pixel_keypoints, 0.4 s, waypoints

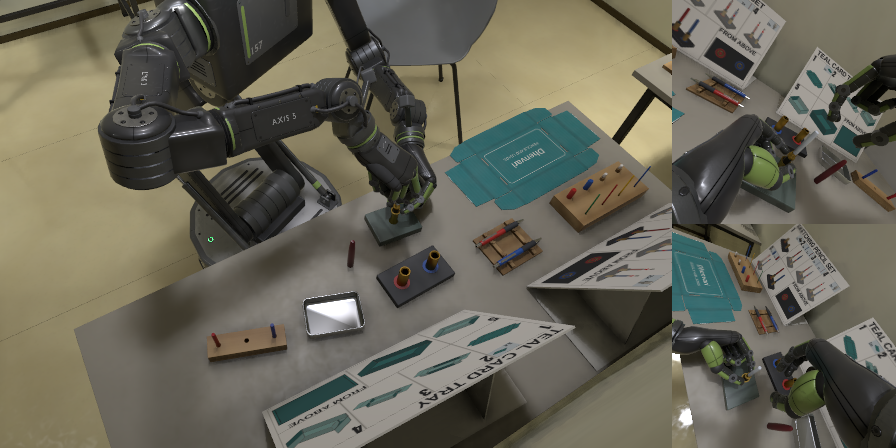R 99 -62 920, -2 55 84, 93 32 -18, 30, tips 15 24 124, 24 70 125, 6 70 125, -10 40 66, -21 39 59. L 128 -38 1021, -57 80 -16, -80 -51 31, 6, tips 15 -31 124, 15 -62 125, 6 -43 74, -10 -40 66, -21 -39 59. Base. Camera 1640, 3 -54 -84

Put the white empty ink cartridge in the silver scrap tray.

R572367517549426515575439515t500500500i500500500m500500500r500500500l500500500 L593402497555465498568478496t500500500i501501500m500500500r500500500l500500499 B500500501
